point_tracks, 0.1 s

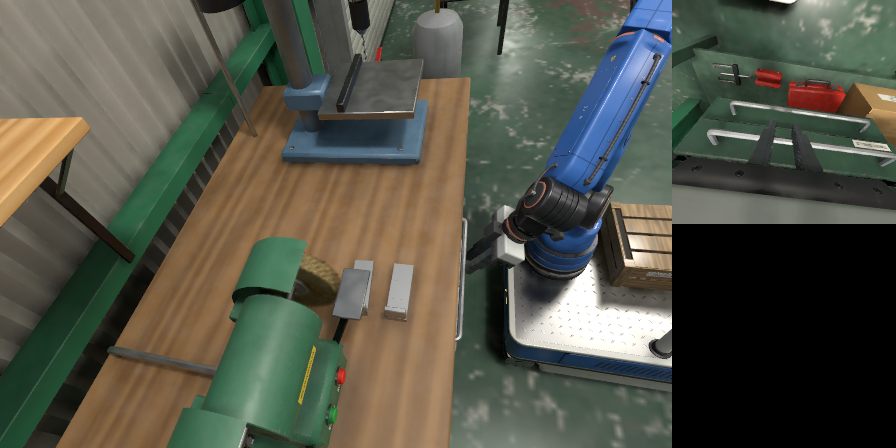R 333 97 958, -31 49 81, -23 79 -57, 29. Camera 895, -20 -61 -77
0: (499.6, 239.8, 0.861)
1: (468.3, 253.6, 0.972)
2: (467.5, 270.1, 0.944)

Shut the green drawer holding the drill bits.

0: (498.3, 239.8, 0.861)
1: (467.1, 253.4, 0.973)
2: (466.3, 270.0, 0.945)
